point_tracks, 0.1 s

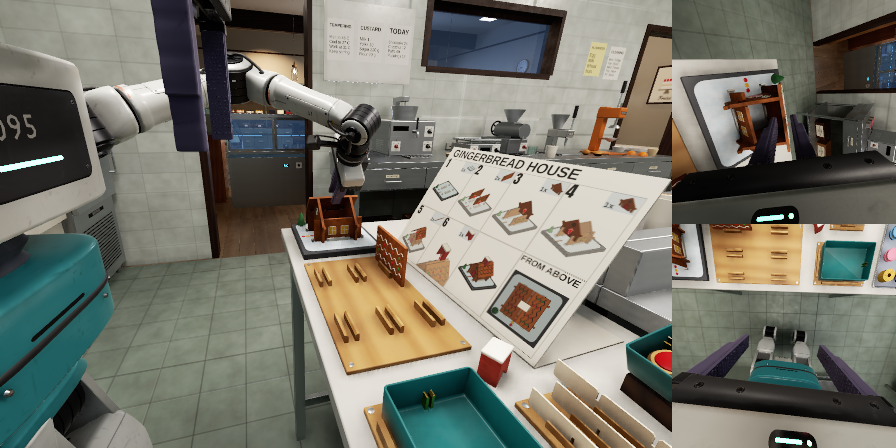R -134 -97 326, -2 94 33, 16 33 -93, 128. L -3 -79 818, -20 43 88, -17 -90 40, 24. Camera 1193, 2 -94 -33
0: (193.8, -2.7, 0.286)
1: (221.8, 128.5, 0.394)
2: (188.8, 136.7, 0.257)
10: (344.0, 166.7, 0.713)
11: (332.5, 186.5, 0.827)
12: (335.4, 200.7, 0.809)

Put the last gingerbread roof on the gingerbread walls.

0: (193.7, -2.7, 0.286)
1: (221.7, 128.5, 0.394)
2: (188.7, 136.7, 0.257)
10: (345.0, 162.4, 0.704)
11: (333.0, 183.8, 0.818)
12: (336.7, 198.8, 0.798)
